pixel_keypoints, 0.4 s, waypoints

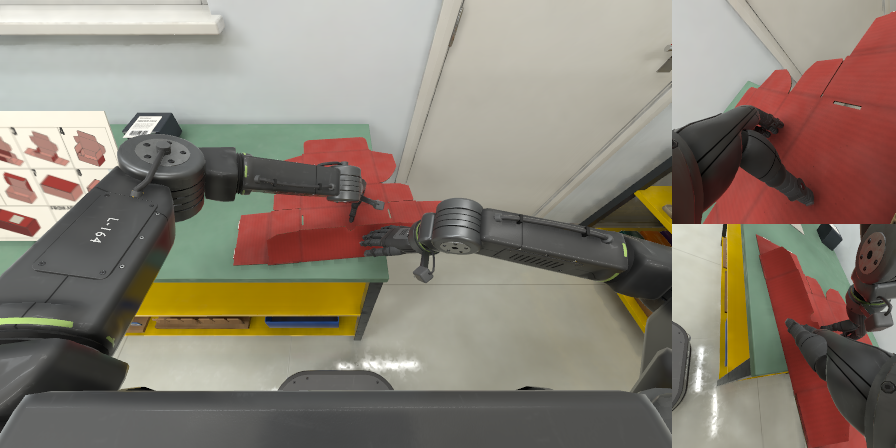R 130 87 555, 14 67 73, -73 -43 53, 25, tips 47 87 63, 23 121 81, 3 129 86, -15 122 82, -33 103 71. L 56 -53 694, 0 56 83, -29 79 -53, 81, tips 13 11 103, 18 -89 104, 4 -88 105, -11 -90 102, -24 -88 86. Base. Head 0 54. Camera 1306, 0 -58 -81

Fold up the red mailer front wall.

R577542453569590492550566479t500500499i500500500m500500500r499500499 L522426511515492508523455505t499500500m500507502 B500500500 E500500
